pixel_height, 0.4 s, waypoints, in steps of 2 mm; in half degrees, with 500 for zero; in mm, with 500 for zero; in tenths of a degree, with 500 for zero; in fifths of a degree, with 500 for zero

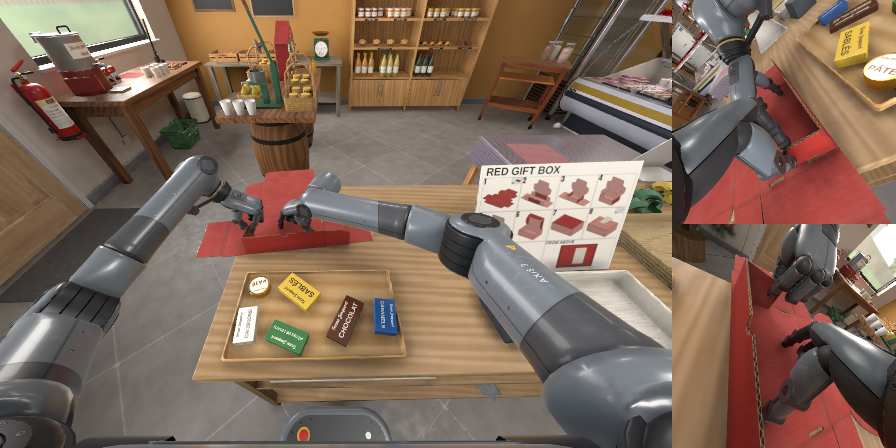R -132 543 506, -1 100 1, -89 -1 46, 68, tips 17 -12 121, 29 102 125, 6 44 75, -13 40 67. L -254 512 480, 0 100 0, -99 0 -13, 0, tips 16 -24 123, 23 -37 119, 6 -45 63, -14 -43 56. Base. Head 0 46. Camera 1379, 0 72 70, 100 0 0

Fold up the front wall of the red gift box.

R296231411499500498485t502503501i499489502m500500500r500500500 L254227433500500500499t501493499i500505497m500500500r500500500 B500500500
